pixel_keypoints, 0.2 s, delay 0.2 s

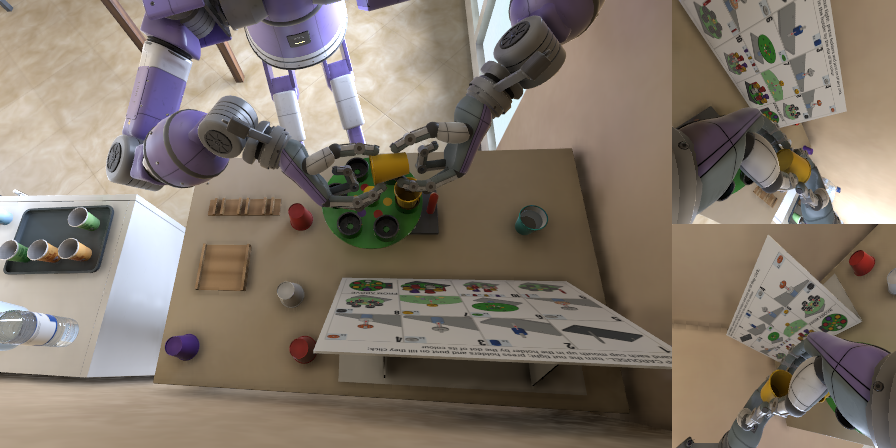R 55 -78 533, 98 -19 -8, 21 93 31, 39, tips 15 18 125, 23 72 126, 6 73 126, -10 40 64. L 98 -87 532, -97 24 4, -23 -86 -45, 35, tips 14 -20 124, 23 -71 126, 6 -70 125, -10 -40 63. Camera 721, -13 -37 -92

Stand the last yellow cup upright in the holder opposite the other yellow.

R444448494520402520525444510t500503500i500498500m500498500r500500500 L671371494588368488593434502t501506500i500492500m500490501r500500502
